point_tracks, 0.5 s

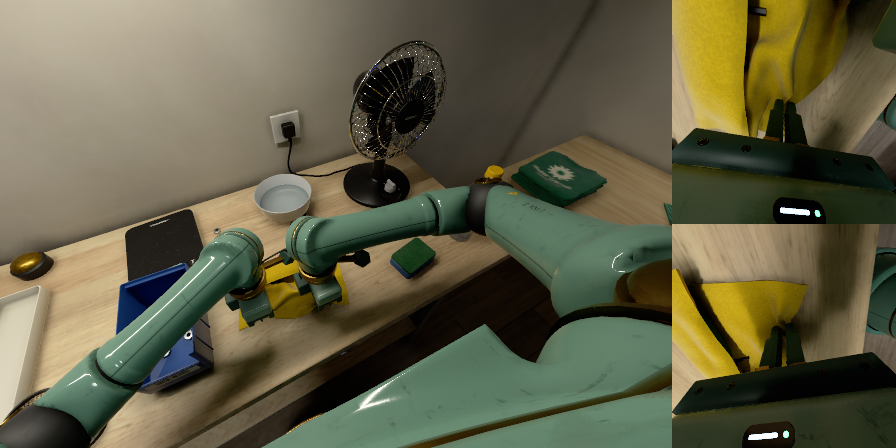R -33 162 569, 0 64 76, 43 69 -58, 7. L -155 184 550, 0 64 77, 43 69 -58, 5. Base. Head -25 50. Camera 555, 0 -64 -76
0: (317.1, 268.7, 0.477)
1: (317.5, 291.2, 0.577)
2: (322.4, 301.9, 0.561)
10: (247.6, 283.3, 0.458)
11: (263.7, 314.6, 0.543)
12: (260.7, 304.3, 0.558)
base: (0.000, 0.000, 0.000)
head: (-0.437, 0.871)

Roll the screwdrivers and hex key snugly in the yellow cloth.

0: (317.4, 266.5, 0.474)
1: (317.8, 289.8, 0.574)
2: (322.5, 300.0, 0.558)
10: (248.3, 284.4, 0.450)
11: (264.3, 315.1, 0.536)
12: (261.8, 306.6, 0.547)
